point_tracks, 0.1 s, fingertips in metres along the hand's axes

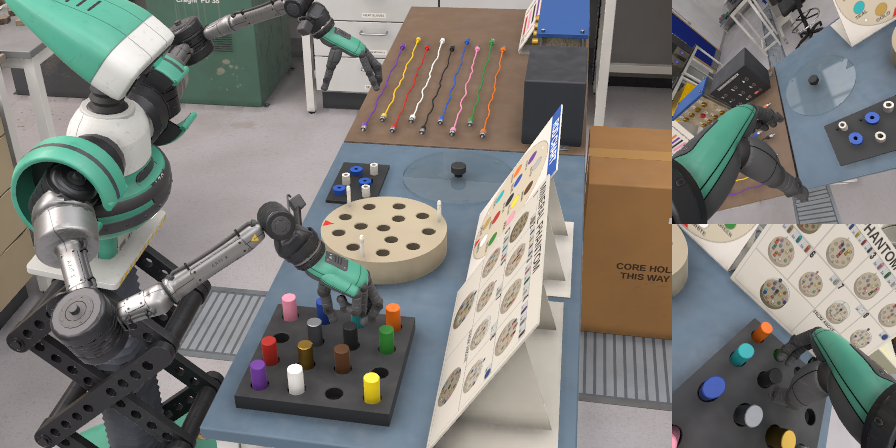R 22 153 1600, 5 85 52, 100 0 -9, 37, tips 15 21 124, 24 73 126, 6 72 125, -10 40 66, -22 39 60. L 33 -315 2179, 5 86 52, -100 1 9, 96, tips 15 12 123, 21 -106 124, 4 -106 125, -13 -107 122, -28 -104 102. Base. Camera 1039, -5 -85 -52
0: (344.8, 254.4, 1.538)
1: (331.3, 314.6, 1.602)
2: (365.2, 314.7, 1.597)
3 thumb: (0.015, 0.021, 0.124)
4 index: (0.024, 0.073, 0.126)
5 middle: (0.006, 0.072, 0.125)
6 ring: (-0.010, 0.040, 0.066)
7 little: (-0.022, 0.039, 0.060)
10: (347.4, 33.8, 2.117)
11: (324.3, 84.8, 2.184)
12: (375.2, 83.8, 2.174)
13 thumb: (0.015, 0.012, 0.123)
14 index: (0.021, -0.106, 0.124)
15 middle: (0.004, -0.106, 0.125)
16 ring: (-0.013, -0.107, 0.122)
17 little: (-0.028, -0.104, 0.102)
base: (0.000, 0.000, 0.000)

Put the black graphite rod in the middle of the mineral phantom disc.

0: (345.1, 262.7, 1.545)
1: (334.1, 322.3, 1.609)
2: (363.0, 322.4, 1.604)
3 thumb: (0.015, 0.026, 0.124)
4 index: (0.024, 0.068, 0.125)
5 middle: (0.006, 0.069, 0.125)
6 ring: (-0.010, 0.041, 0.066)
7 little: (-0.021, 0.040, 0.060)
10: (347.3, 33.7, 2.117)
11: (324.1, 84.7, 2.184)
12: (375.1, 83.8, 2.174)
